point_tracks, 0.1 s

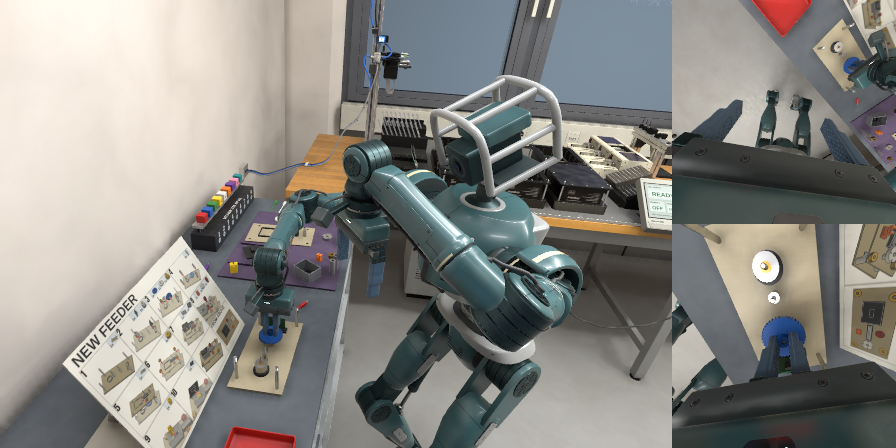R -164 267 1079, -5 87 49, -99 -12 10, 15. L 38 84 770, -5 87 48, -41 -46 79, 110. Base. Camera 824, 5 -87 -48
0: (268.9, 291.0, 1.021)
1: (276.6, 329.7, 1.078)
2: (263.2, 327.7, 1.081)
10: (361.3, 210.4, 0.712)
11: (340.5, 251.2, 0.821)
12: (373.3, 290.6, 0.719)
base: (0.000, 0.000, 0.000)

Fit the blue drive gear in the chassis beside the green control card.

0: (269.1, 292.4, 1.022)
1: (274.1, 330.7, 1.080)
2: (266.3, 329.5, 1.082)
10: (361.4, 210.5, 0.712)
11: (340.6, 251.2, 0.821)
12: (373.4, 290.7, 0.719)
